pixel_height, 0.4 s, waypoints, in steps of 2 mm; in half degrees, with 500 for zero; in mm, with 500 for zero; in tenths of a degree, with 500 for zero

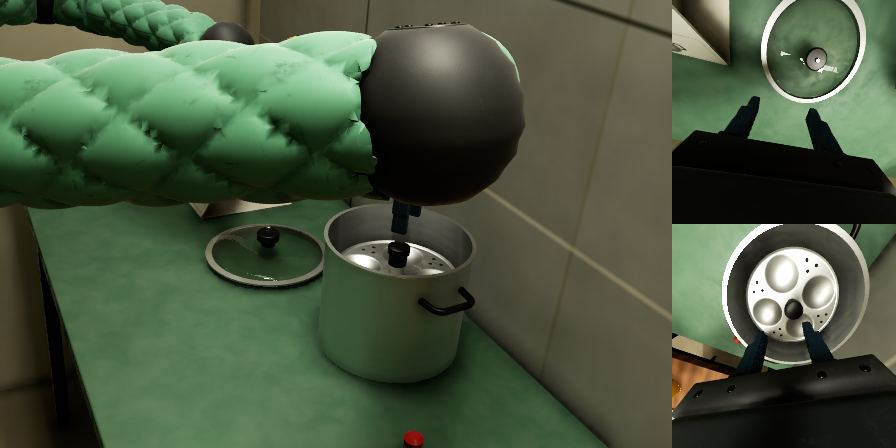R 133 478 960, 0 100 0, 39 0 92, 50. L -148 548 1222, -1 100 -1, 48 0 -88, 66. Base. Camera 1485, 3 46 89, 100 -7 0

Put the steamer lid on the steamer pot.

R413230505500500500500 L262198448500500499500 B500500500
